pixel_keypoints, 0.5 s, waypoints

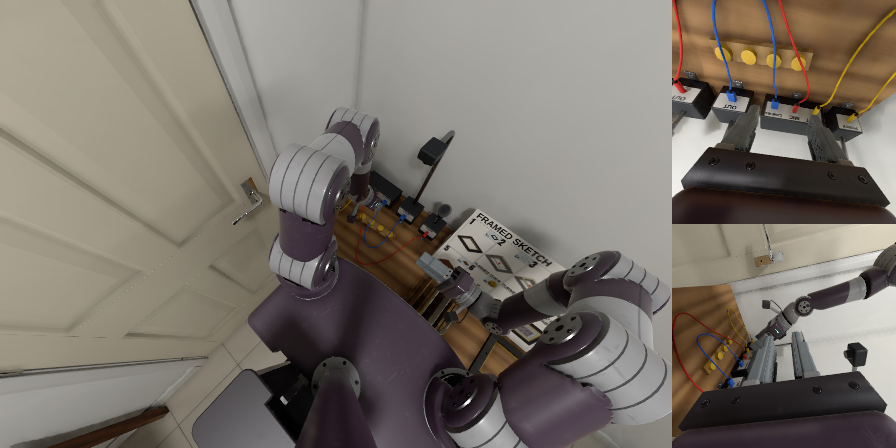R 245 101 688, -73 -61 31, -1 -45 -90, 24. L 132 -85 927, 33 7 94, -73 -61 30, 67. Base. Camera 932, 0 -44 -90

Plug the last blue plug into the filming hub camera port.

R624596501583556500588548500 L519459461518455468538479463 B500500500
